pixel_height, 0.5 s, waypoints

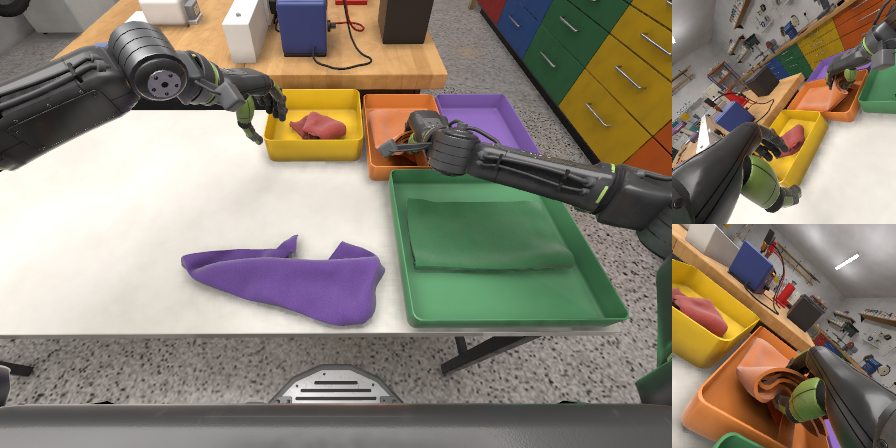R 174 443 535, 0 91 42, 0 -42 91, 9, tips 16 36 124, 21 60 125, 4 60 125, -13 57 122, -27 58 109. L -128 338 461, 12 98 17, -55 21 -81, 50, tips 15 -14 124, 21 -79 125, 4 -80 125, -13 -80 122, -28 -82 109. Base. Head 0 55. Camera 508, 0 82 57, 100 0 0

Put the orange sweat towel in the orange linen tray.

R409140070503500500524t499482500i500514500m500513500r500516500l501515500 L268125170500500500501t500499500i500500500r500500500l500500500 B500500500
